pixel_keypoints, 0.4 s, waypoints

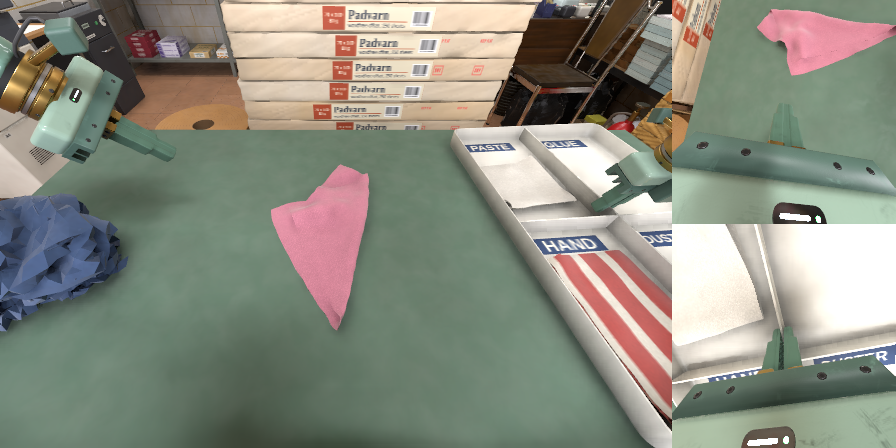R 499 -36 510, -2 46 89, 100 -5 5, 3. L -253 -107 403, 57 31 76, 0 93 -38, 0. Base. Head 0 48. Camera 1206, 0 -67 -74

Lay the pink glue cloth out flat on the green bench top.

R844403512768466510777466508 L219310500 B500500500 E500500
